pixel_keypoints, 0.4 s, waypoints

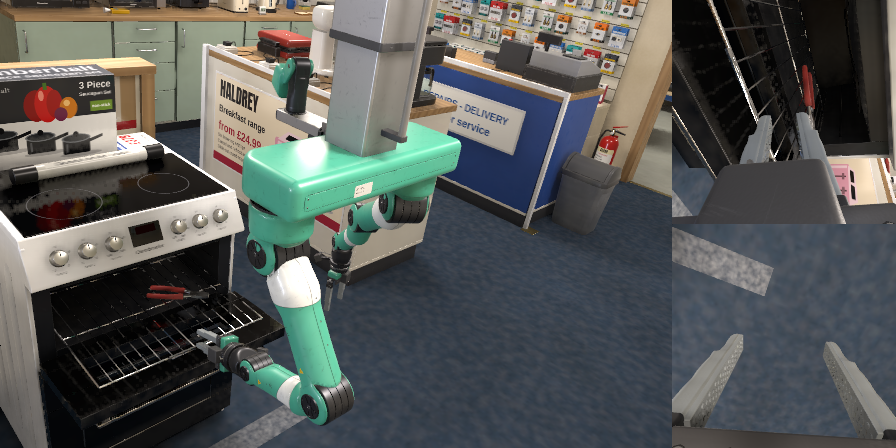R -8 270 2015, -14 87 47, 50 -35 79, 80. L -342 293 1467, -68 -13 72, 6 -99 -12, 24. Base. Camera 1623, 13 -88 -45

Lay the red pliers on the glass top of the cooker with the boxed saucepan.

R501571500 L391688503367651502365676502 B500500500
